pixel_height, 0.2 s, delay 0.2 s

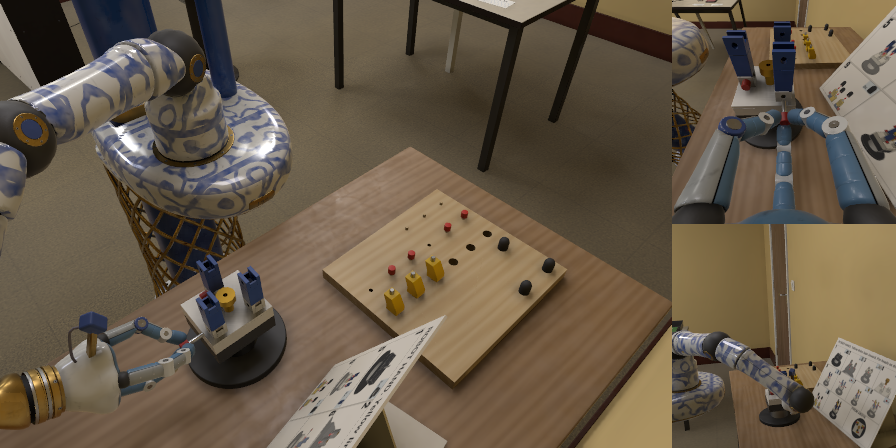R -220 592 357, 72 40 58, 39 45 -80, 8, tips 0 -12 146, 12 7 146, -9 6 145. Base. Camera 704, -1 71 71, 100 2 0

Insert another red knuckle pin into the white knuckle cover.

R184345112501502499492t500509495i490492493m505497497 B500500500
